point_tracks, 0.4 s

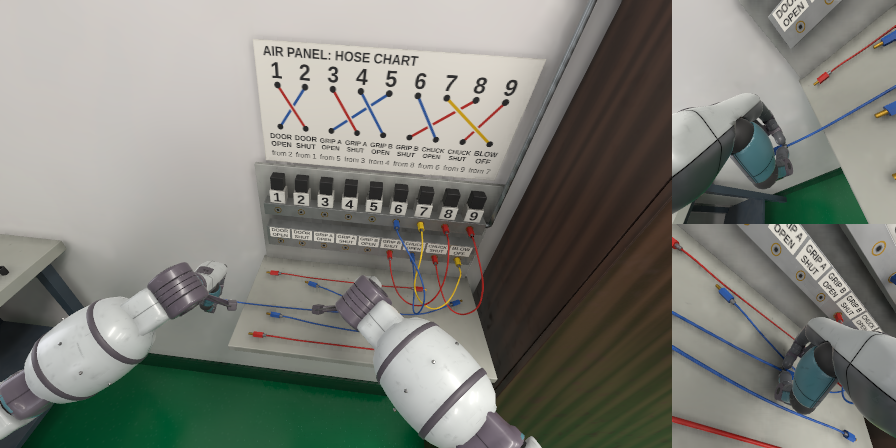R 84 240 825, 13 75 65, 19 -66 72, 0, tips 25 43 132, 27 71 135, 9 54 87. L -325 201 831, -21 69 69, -1 71 -71, 0, tips 25 -44 133, 27 -71 135, 8 -56 78. Base. Camera 708, 4 -78 -63
0: (363.0, 285.3, 0.747)
1: (365.9, 316.2, 0.818)
2: (366.8, 309.7, 0.832)
3: (0.025, 0.043, 0.132)
4: (0.027, 0.071, 0.135)
5: (0.009, 0.054, 0.087)
10: (210.9, 271.8, 0.747)
11: (213.2, 300.9, 0.824)
12: (215.2, 294.4, 0.838)
13: (0.025, -0.044, 0.133)
14: (0.027, -0.071, 0.135)
15: (0.008, -0.056, 0.078)
base: (0.000, 0.000, 0.000)

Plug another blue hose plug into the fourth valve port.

0: (363.5, 282.0, 0.739)
1: (366.4, 313.6, 0.810)
2: (367.3, 307.0, 0.824)
3: (0.025, 0.046, 0.132)
4: (0.028, 0.067, 0.133)
5: (0.009, 0.054, 0.082)
10: (210.9, 271.8, 0.747)
11: (213.1, 301.0, 0.824)
12: (215.2, 294.5, 0.838)
13: (0.025, -0.048, 0.132)
14: (0.028, -0.067, 0.133)
15: (0.008, -0.056, 0.079)
